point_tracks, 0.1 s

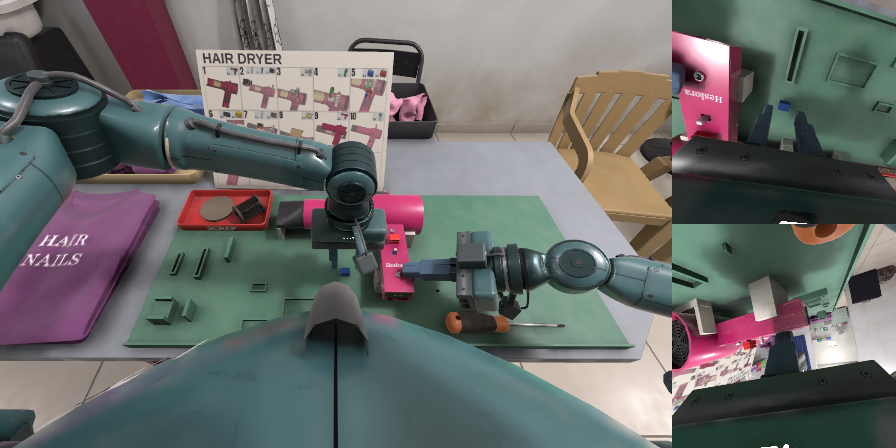R 124 77 466, -86 10 50, -26 76 -60, 0. L 19 67 513, 0 62 78, -100 -1 0, 32. Base. Head 0 52. Camera 506, 0 -62 -78
0: (493.2, 268.0, 0.405)
1: (410.7, 264.4, 0.472)
2: (409.5, 274.7, 0.460)
10: (347.7, 218.1, 0.419)
11: (331.1, 260.1, 0.513)
12: (359.5, 260.3, 0.512)
base: (0.000, 0.000, 0.000)
head: (-0.001, 0.900)

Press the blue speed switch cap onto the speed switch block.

0: (492.9, 269.0, 0.407)
1: (410.9, 265.7, 0.474)
2: (409.7, 276.1, 0.462)
10: (346.6, 222.9, 0.426)
11: (330.6, 263.0, 0.520)
12: (358.6, 263.0, 0.520)
